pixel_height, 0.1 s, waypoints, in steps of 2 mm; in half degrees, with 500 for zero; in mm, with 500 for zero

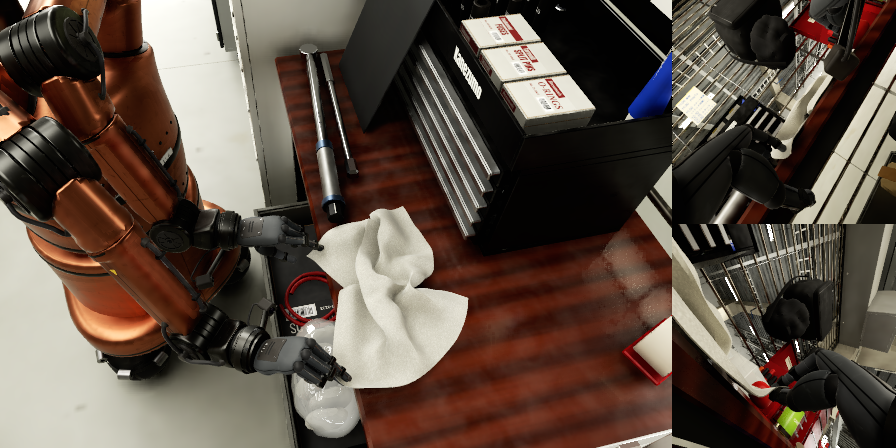R 14 666 240, 83 43 -35, 40 -90 -16, 0, tips 12 35 105, 15 43 106, 5 38 53, -8 36 47. L -47 713 473, 74 68 3, -67 73 12, 39, tips 13 -4 105, 13 -74 105, 5 -37 62, -8 -33 55. Camera 1417, 1 80 60, 100 -1 0

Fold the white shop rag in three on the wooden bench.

R340376376500500500500t502515494i502484493m500500500r500499501 L304252352499502485491t500494500i500506500m500500499r500500499
